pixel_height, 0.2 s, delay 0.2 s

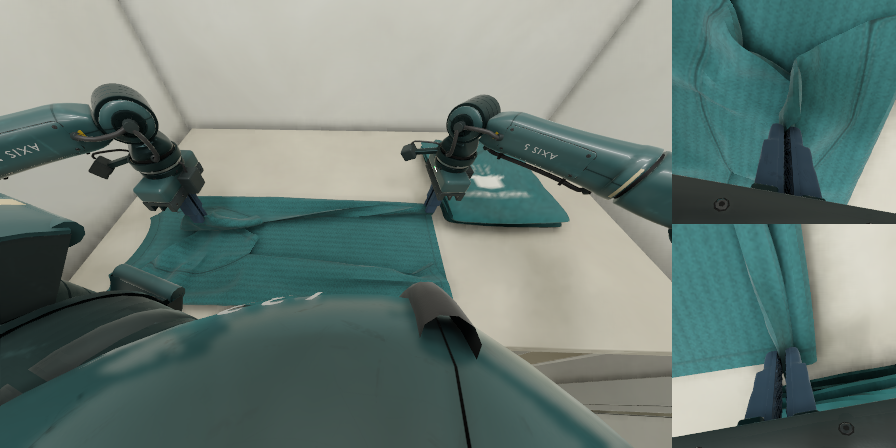R 224 393 362, -1 100 -1, 2 1 100, 6. L -286 356 301, -1 100 -1, 4 1 100, 3. Base. Head 20 52. Camera 433, 0 79 62, 100 0 0

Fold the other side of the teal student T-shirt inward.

R428207034500500500502 L202224053500500500498 E499500
